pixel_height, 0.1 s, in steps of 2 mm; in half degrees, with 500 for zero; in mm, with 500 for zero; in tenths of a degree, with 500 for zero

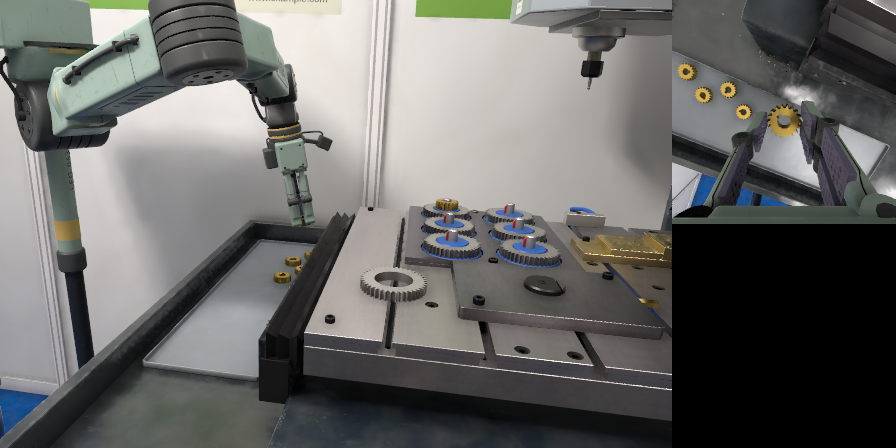R -61 279 978, 19 98 5, 24 0 -97, 38. Base. Camera 1111, 1 29 96, 100 -4 0

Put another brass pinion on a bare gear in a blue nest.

R309195437500464500488 B500500500
